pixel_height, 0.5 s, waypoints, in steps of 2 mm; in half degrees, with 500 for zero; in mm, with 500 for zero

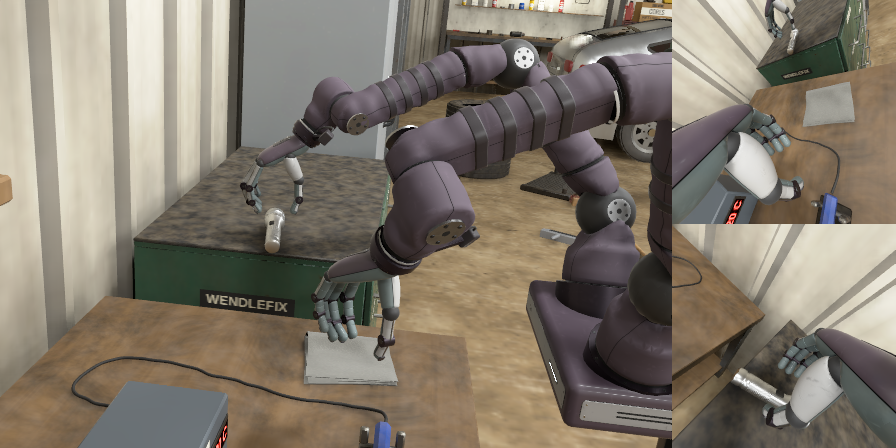R -92 436 1376, 0 100 0, -100 0 -6, 56, tips 15 6 140, 21 78 141, 4 77 140, -12 79 136, -27 81 121. L 70 447 846, 0 100 0, 62 0 -78, 47, tips 15 -11 139, 21 -73 140, 4 -74 140, -12 -75 136, -27 -77 121. Camera 1482, 2 32 95, 100 -7 0

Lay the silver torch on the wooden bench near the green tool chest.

R269238488500500500501t500500500i500500500m500501500r500500500l500500500 L363339518t500500500i500500500m500500500r500500500l500500500
